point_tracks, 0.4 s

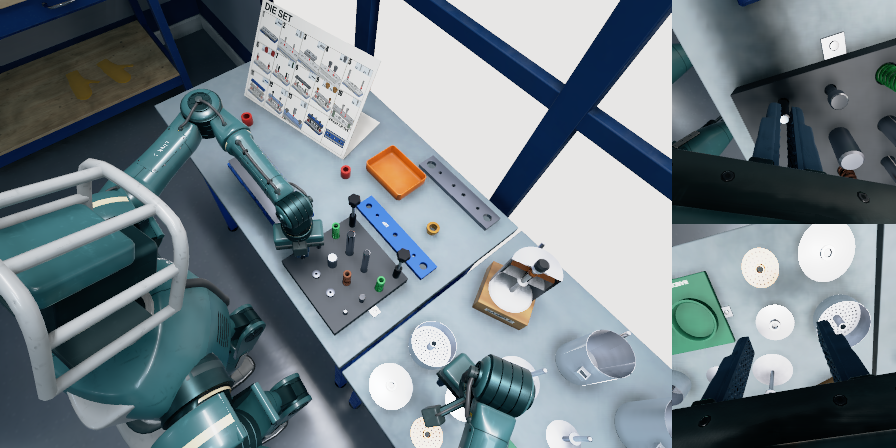R 214 306 691, 0 47 88, -60 -71 38, 62. L -84 70 984, 0 47 88, 99 -10 5, 9. Base. Camera 1808, 1 -48 -88
0: (479.0, 390.6, 0.585)
1: (473.7, 418.1, 0.676)
2: (440.5, 377.5, 0.707)
10: (297.1, 228.9, 0.878)
11: (306.9, 250.3, 0.985)
12: (295.5, 251.4, 0.983)
base: (0.000, 0.000, 0.000)

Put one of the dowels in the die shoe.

10: (286.1, 202.4, 0.866)
11: (295.3, 226.7, 0.973)
12: (287.2, 228.2, 0.971)
